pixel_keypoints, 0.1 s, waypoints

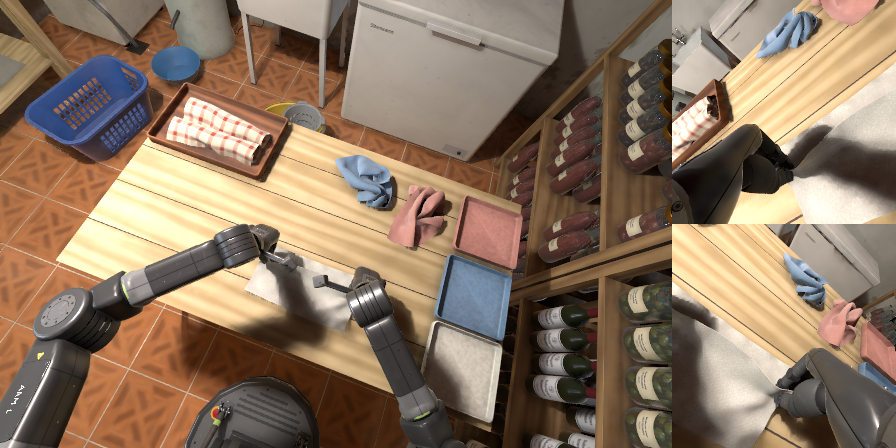R 44 180 813, -19 59 79, 31 -73 61, 0, tips 15 41 125, 23 51 126, 4 50 125, -12 47 122, -28 49 109. L -179 86 828, -19 58 79, -31 73 -61, 0, tips 13 -40 125, 20 -50 126, 4 -48 127, -12 -47 122, -28 -49 109. Base. Camera 858, 9 -38 -92

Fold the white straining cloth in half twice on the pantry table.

R529573496514612495517597500t502521492i497487495m500495498l500501500 L430510499428553500432544500t504477491i499512495m501506496r500500500l500500500 B501500500
